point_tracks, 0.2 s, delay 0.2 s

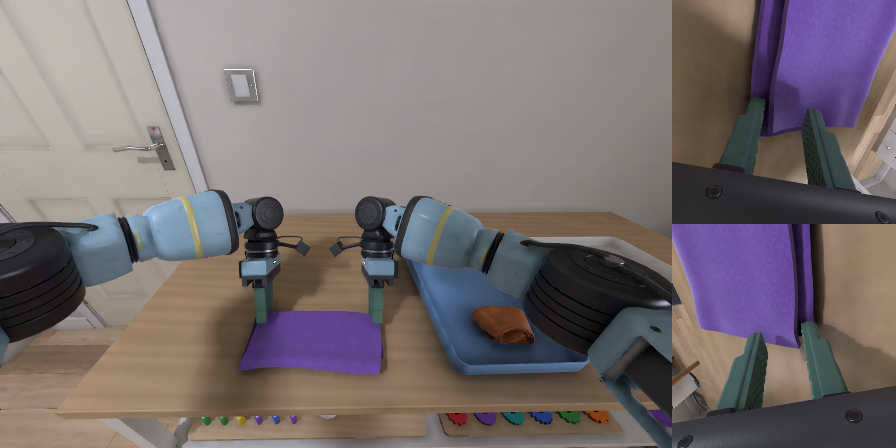R 82 187 471, -1 100 3, -1 -3 100, 28. L -150 187 474, 2 100 4, 2 4 -100, 30. Base. Head 0 32. Camera 1199, 0 -85 -53
0: (375.2, 255.0, 0.467)
1: (376.4, 316.8, 0.447)
2: (372.1, 307.0, 0.495)
10: (261.8, 254.9, 0.469)
11: (260.1, 316.6, 0.449)
12: (267.3, 306.4, 0.499)
base: (0.000, 0.000, 0.000)
head: (0.000, 0.559)

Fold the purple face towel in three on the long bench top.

0: (374.5, 255.0, 0.471)
1: (375.5, 315.8, 0.453)
2: (372.0, 308.3, 0.492)
10: (262.1, 254.2, 0.471)
11: (261.3, 314.4, 0.456)
12: (266.8, 306.6, 0.495)
